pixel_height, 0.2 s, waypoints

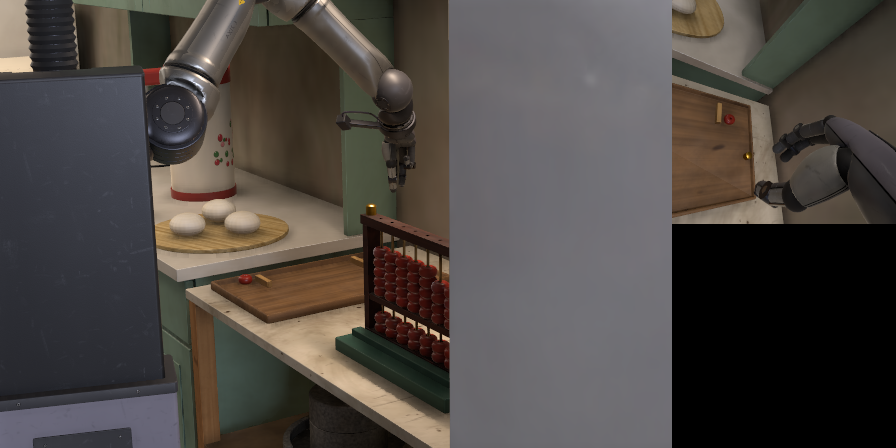R 93 430 1927, 0 100 0, 22 0 98, 32, tips 13 17 105, 20 62 106, 6 62 106, -8 34 55. Base. Camera 628, -1 25 97, 100 3 0

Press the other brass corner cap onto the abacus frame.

R395195173500500500501t500500500i500501500m500500500r500500499 B500499500
